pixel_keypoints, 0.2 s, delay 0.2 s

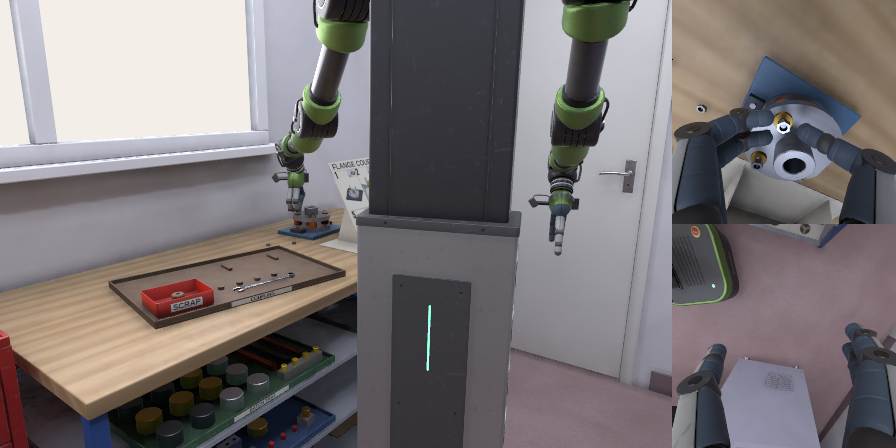R 631 55 1449, 1 97 23, 35 -21 91, 126, tips 0 -75 146, 12 74 147, -12 74 147. L -133 -45 1756, 1 97 23, 21 -22 95, 23, tips 0 22 130, 12 -18 131, -12 -18 131. Base. Camera 436, -1 -97 -23

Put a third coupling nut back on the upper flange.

R722466500719537500717518500 L460426499t500499500i500499500m500499499 B500500500
